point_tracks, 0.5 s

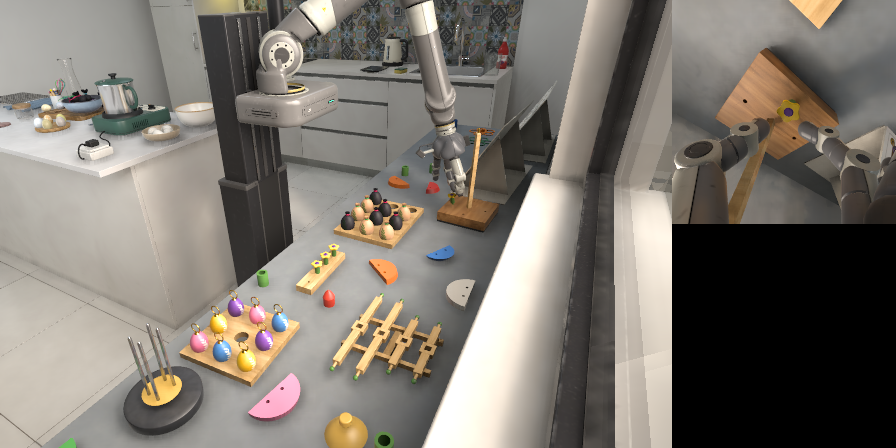R 383 -118 1351, 27 91 32, -5 -32 95, 32, tips 0 -28 176, 30 124 157, 0 27 178, -30 125 157. Base. Camera 1451, -3 -88 -48
0: (448.3, 149.7, 1.312)
1: (457.7, 188.0, 1.326)
2: (452.5, 184.1, 1.375)
3: (0.000, -0.028, 0.176)
4: (0.030, 0.124, 0.157)
5: (0.000, 0.027, 0.178)
6: (-0.030, 0.125, 0.157)
base: (0.000, 0.000, 0.000)

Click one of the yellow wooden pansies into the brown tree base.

0: (447.8, 148.0, 1.308)
1: (456.5, 185.9, 1.329)
2: (452.7, 183.0, 1.365)
3: (0.000, -0.022, 0.176)
4: (0.030, 0.125, 0.157)
5: (0.000, 0.018, 0.178)
